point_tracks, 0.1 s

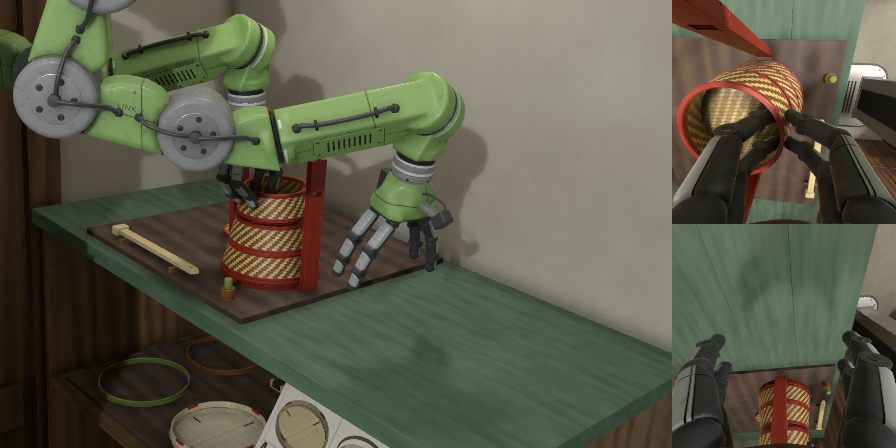R 73 61 1302, -20 86 47, -78 15 -60, 126, tips 18 -74 147, 18 74 147, -18 74 147, -18 -74 147. L -141 -43 1475, 0 93 36, -72 25 -64, 2, tips 19 7 146, 18 -10 146, -18 -10 146, -18 7 146. Base. Camera 1405, 8 -94 -33
0: (404.8, 192.8, 1.246)
1: (421.3, 256.4, 1.346)
2: (346.1, 273.8, 1.258)
3: (0.018, -0.074, 0.147)
4: (0.018, 0.074, 0.147)
5: (-0.018, 0.074, 0.147)
6: (-0.018, -0.074, 0.147)
10: (246.8, 126.4, 1.432)
11: (244.3, 198.5, 1.468)
12: (254.6, 195.5, 1.482)
13: (0.019, 0.007, 0.146)
14: (0.018, -0.010, 0.146)
15: (-0.018, -0.010, 0.146)
16: (-0.018, 0.007, 0.146)
base: (0.000, 0.000, 0.000)

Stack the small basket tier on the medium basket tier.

0: (404.8, 192.9, 1.245)
1: (421.3, 256.4, 1.346)
2: (346.1, 273.8, 1.258)
10: (246.3, 128.1, 1.432)
11: (244.2, 200.0, 1.469)
12: (253.7, 197.3, 1.481)
13: (0.018, 0.000, 0.143)
14: (0.018, 0.001, 0.142)
15: (-0.018, 0.003, 0.140)
16: (-0.018, -0.004, 0.141)
